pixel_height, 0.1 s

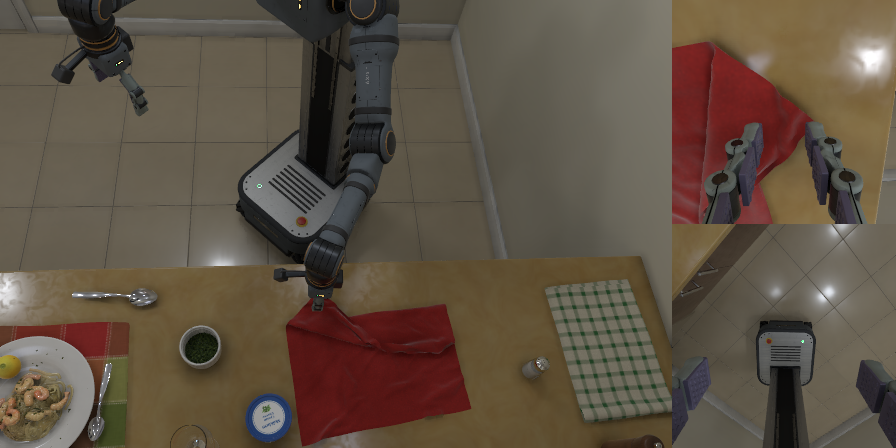R -342 890 718, 0 100 0, -75 0 66, 106. L 61 1242 442, 0 100 0, -1 0 100, 34. Camera 1295, 7 89 45, 100 -8 0

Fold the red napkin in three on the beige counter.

R121094406500500500501 L319297039500499500500
